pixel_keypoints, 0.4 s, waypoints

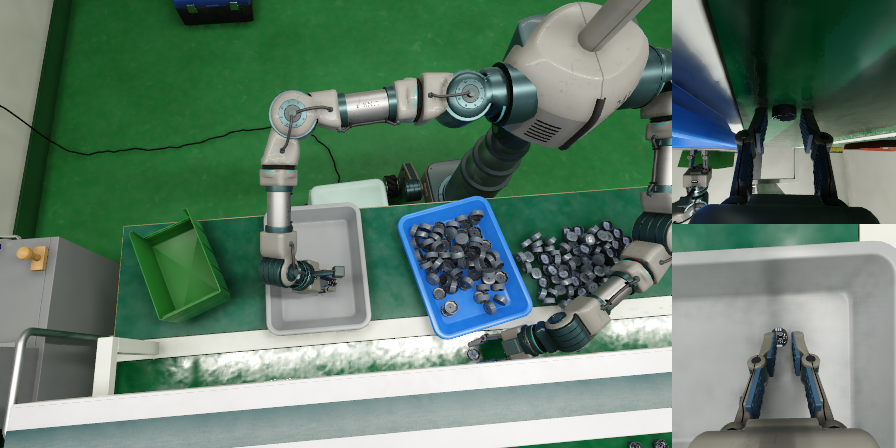R -19 151 1055, 47 25 85, 7 95 -32, 18. L 352 318 1013, -62 42 67, 29 91 -31, 38. Base. Camera 1079, 0 -32 -95

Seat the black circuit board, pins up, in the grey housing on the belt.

R467577500491576500492597500 L687674499646709499637674499
